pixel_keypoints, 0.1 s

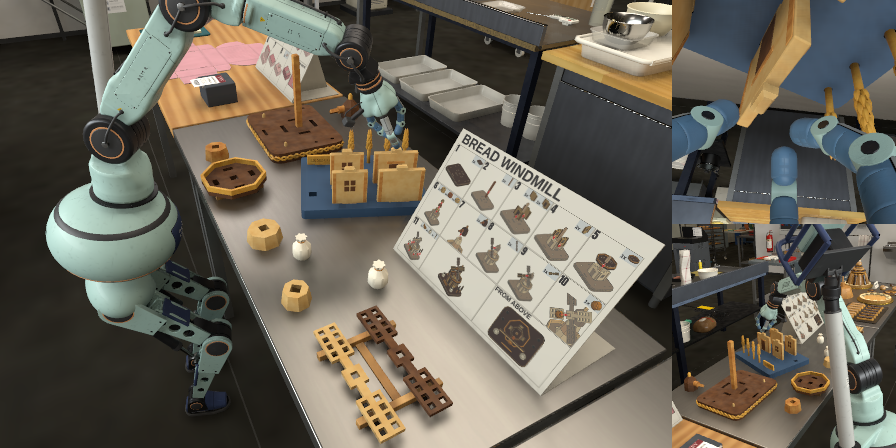R 142 -226 1156, 42 58 70, -8 -74 67, 29, tips 0 -41 146, 12 7 147, -11 7 146. Base. Camera 690, 0 -79 -61

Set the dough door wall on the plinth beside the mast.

R542311499560377496557356501t500501500i499500500m500500500 B500500500
